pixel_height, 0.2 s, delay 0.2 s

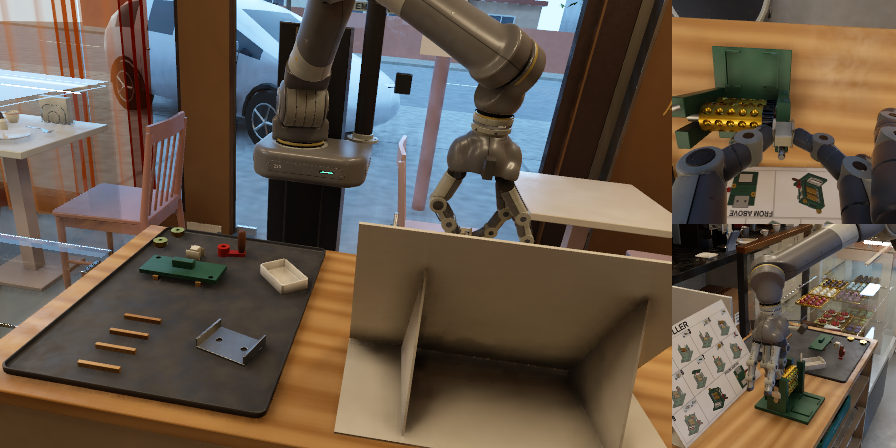R 252 311 748, 1 100 9, 99 0 -15, 17, tips 0 -22 176, 30 105 172, 0 18 177, -30 95 176. Base. Camera 464, 3 39 92, 100 -9 0

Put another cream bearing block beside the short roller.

R466225157452499508485t500514495i500503498m500481493r500500500
